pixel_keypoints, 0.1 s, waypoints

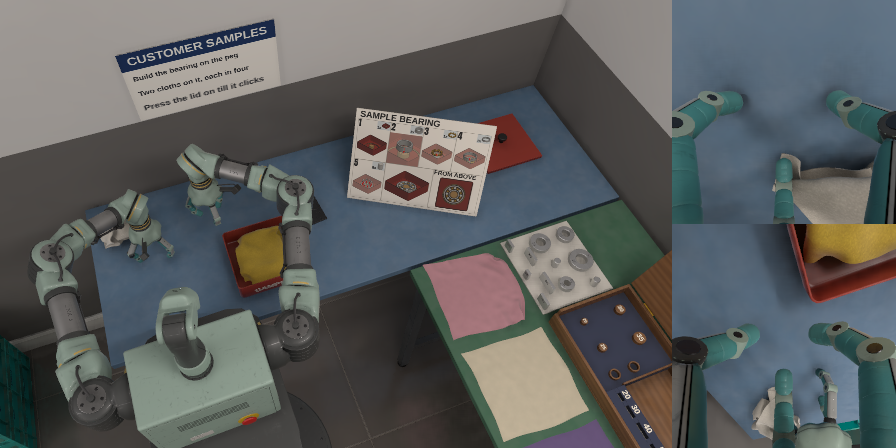R -368 -34 1715, -1 54 84, -49 73 -47, 50, tips 0 -33 147, 29 17 147, -28 16 147. L -555 78 1779, -1 53 85, -76 55 -35, 84, tips 0 50 147, 42 -25 147, -45 -26 147. Base. Camera 1560, 1 -54 -84

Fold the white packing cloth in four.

R368445501381470499369492502t500501500i500500500m501500500 L309513498306557498334531497t500499500i501500500m503501500 B500500500
